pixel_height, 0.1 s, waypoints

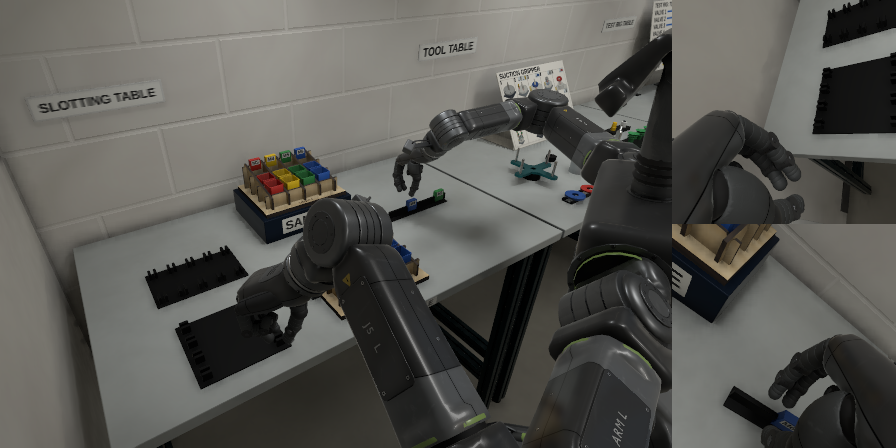R 186 526 1022, -1 100 1, -54 -1 84, 22, tips 15 28 125, 24 65 126, 7 65 126, -10 40 66, -22 40 59. L -82 431 414, 0 100 0, 93 0 -36, 10, tips 15 -34 125, 24 -59 125, 6 -59 126, -10 -40 66, -21 -39 60. Base. Camera 634, -1 53 85, 100 1 0

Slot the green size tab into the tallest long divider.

R422182097500499500501t500500500i500500500m500500500r500500500l500500500 L278331202500500500501t500500500i500500500m501500500r500500500l500500500 B500500500
